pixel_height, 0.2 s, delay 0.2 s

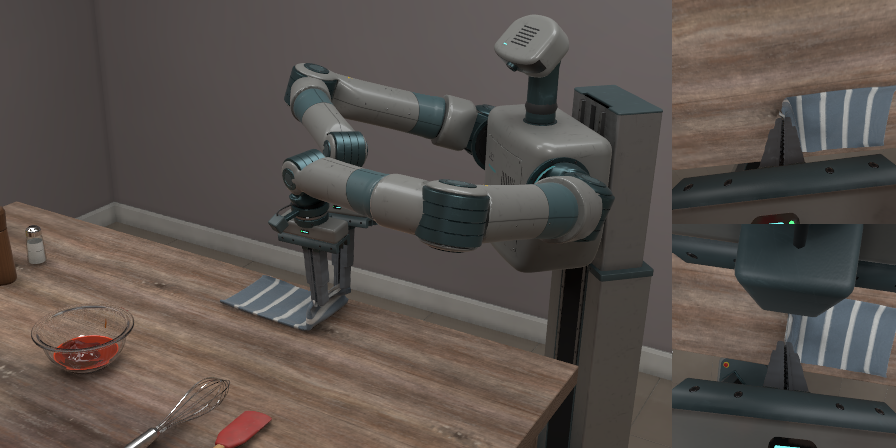R 9 821 1654, -3 98 -19, -84 8 54, 3. L -34 820 1586, 8 99 7, -84 3 54, 3. Camera 888, 0 39 92, 100 0 0

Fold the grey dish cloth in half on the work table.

R302263082487500479497 L280278084491500488501
